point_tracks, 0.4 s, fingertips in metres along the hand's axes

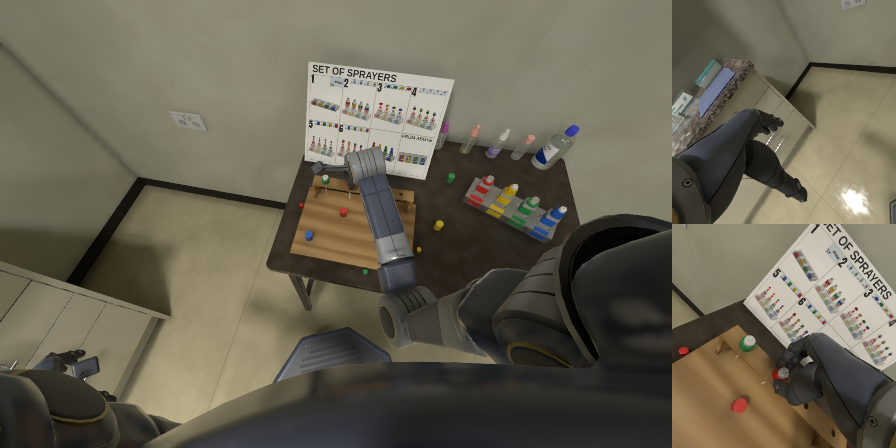R 43 -121 792, 0 47 88, -3 -88 47, 15, tips 16 33 123, 23 64 125, 5 62 125, -10 40 61, -21 40 55. L -452 285 504, 0 47 88, 79 54 -29, 96, tips 15 12 123, 21 -106 124, 4 -106 125, -13 -107 122, -28 -104 102. Base. Camera 743, 0 -47 -88
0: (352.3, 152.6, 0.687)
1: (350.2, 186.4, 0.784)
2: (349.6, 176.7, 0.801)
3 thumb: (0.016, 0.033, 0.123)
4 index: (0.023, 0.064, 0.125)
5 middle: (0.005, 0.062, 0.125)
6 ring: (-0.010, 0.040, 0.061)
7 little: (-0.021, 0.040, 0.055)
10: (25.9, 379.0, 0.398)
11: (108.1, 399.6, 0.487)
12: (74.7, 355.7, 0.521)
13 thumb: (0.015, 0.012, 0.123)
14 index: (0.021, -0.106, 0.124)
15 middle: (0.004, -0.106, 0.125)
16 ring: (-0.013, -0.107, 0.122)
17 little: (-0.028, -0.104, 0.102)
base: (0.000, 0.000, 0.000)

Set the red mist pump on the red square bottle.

0: (352.7, 146.8, 0.668)
1: (350.4, 180.1, 0.769)
2: (350.0, 174.3, 0.779)
3 thumb: (0.017, 0.050, 0.117)
4 index: (0.022, 0.054, 0.122)
5 middle: (0.005, 0.053, 0.121)
6 ring: (-0.010, 0.041, 0.057)
7 little: (-0.021, 0.041, 0.052)
10: (26.0, 378.9, 0.398)
11: (108.2, 399.5, 0.487)
12: (74.8, 355.6, 0.521)
